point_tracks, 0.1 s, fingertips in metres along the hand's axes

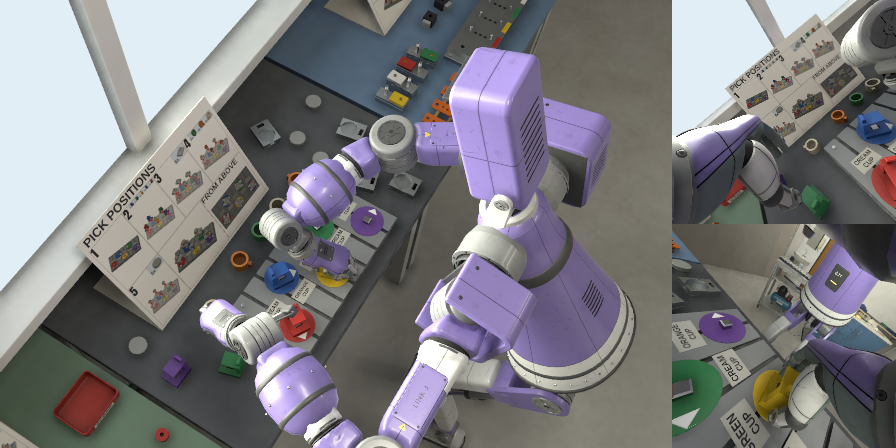R -9 101 1729, -2 45 89, 98 17 -6, 45, tips 15 17 124, 23 77 125, 6 77 125, -10 43 55. L -206 208 1513, -3 45 89, 76 59 -28, 56, tips 15 -11 125, 24 -82 126, 6 -82 125, -10 -41 66. Base. Camera 1623, 2 -46 -89
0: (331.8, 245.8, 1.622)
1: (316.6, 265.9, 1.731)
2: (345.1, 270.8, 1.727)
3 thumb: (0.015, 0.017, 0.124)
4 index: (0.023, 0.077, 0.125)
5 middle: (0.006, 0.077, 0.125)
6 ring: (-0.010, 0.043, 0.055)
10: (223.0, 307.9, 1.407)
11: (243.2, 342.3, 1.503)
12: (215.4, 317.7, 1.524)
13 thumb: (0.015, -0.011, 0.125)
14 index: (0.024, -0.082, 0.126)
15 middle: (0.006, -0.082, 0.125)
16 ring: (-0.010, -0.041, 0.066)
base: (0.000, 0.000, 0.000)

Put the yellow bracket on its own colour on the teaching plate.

0: (331.5, 245.6, 1.621)
1: (316.1, 265.7, 1.730)
2: (345.2, 270.7, 1.726)
3 thumb: (0.015, 0.016, 0.124)
4 index: (0.023, 0.078, 0.125)
5 middle: (0.006, 0.078, 0.125)
10: (209.8, 314.3, 1.415)
11: (231.2, 347.8, 1.511)
12: (202.8, 323.9, 1.532)
13 thumb: (0.015, -0.010, 0.125)
14 index: (0.023, -0.083, 0.126)
